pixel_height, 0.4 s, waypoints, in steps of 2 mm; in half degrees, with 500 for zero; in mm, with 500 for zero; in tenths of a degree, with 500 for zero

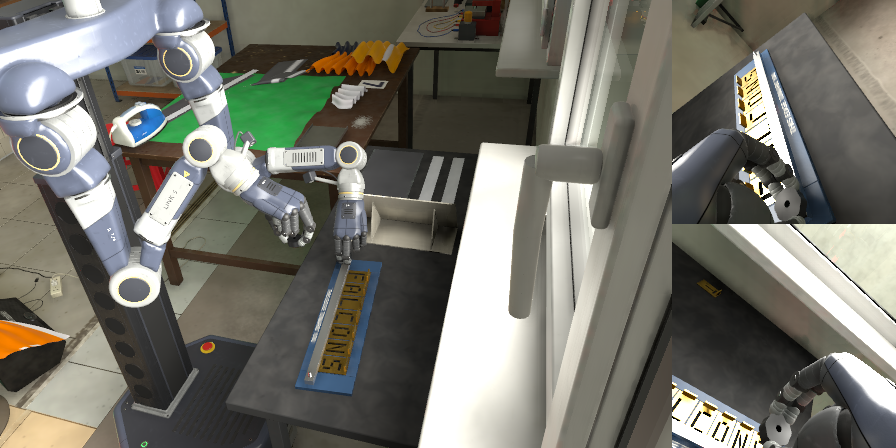R -124 611 838, 12 99 -3, 95 -12 -27, 21, tips 15 27 124, 23 63 126, 7 62 126, -10 43 56, -22 42 51. L -36 820 1039, 0 100 0, 12 0 99, 19, tips 15 -28 124, 24 -62 126, 7 -62 125, -9 -40 61, -21 -40 54. Base. Camera 1579, -4 57 82, 100 7 0

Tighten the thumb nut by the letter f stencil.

R294236484501500500486t502512497i499493498m499496498r500500500l501500500 L345254379500569500485t502474491i497516495m499512495r499500496l500500498 B500500500
